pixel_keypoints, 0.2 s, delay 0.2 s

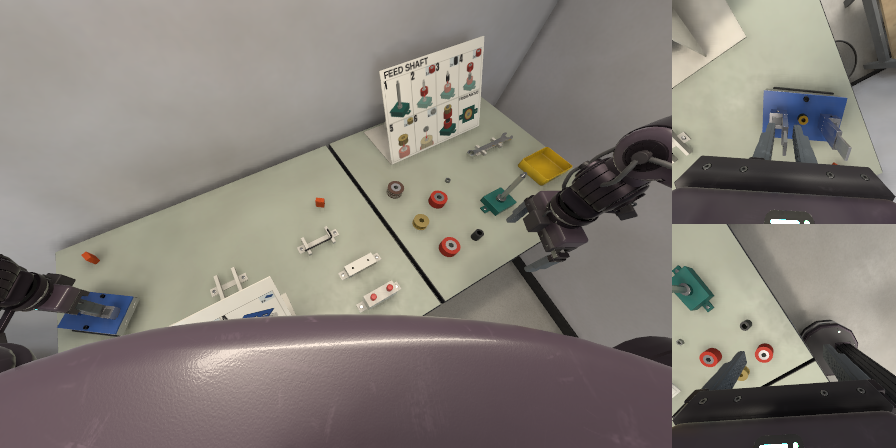R 418 40 581, 0 48 87, 1 87 -48, 110. L -573 194 599, 0 49 87, -100 -9 5, 25. Base. Camera 721, 0 -48 -88

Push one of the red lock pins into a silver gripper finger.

R725484500674488500695567500 L184596446232616456251620456 B500500500
